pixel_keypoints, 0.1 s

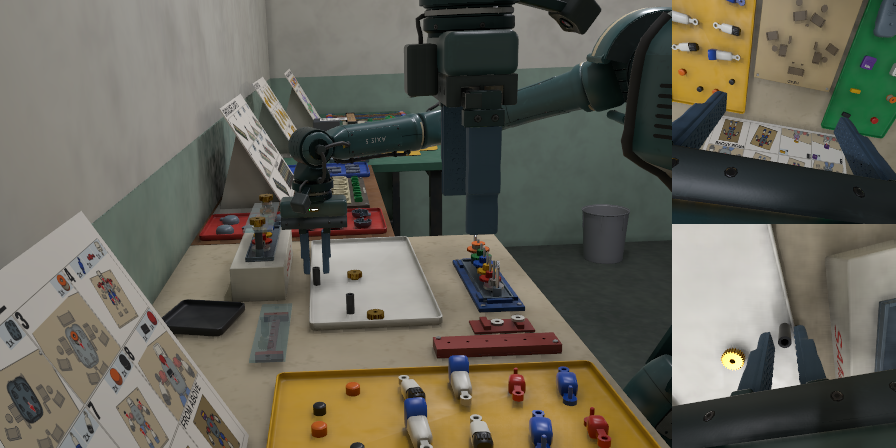R -34 74 1242, 4 97 26, -100 4 -1, 22. L 99 -21 540, 4 97 26, -1 26 -97, 110. Base. Camera 429, -4 -97 -26

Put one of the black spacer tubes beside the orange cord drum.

R476462500485561500474562500 B500500500
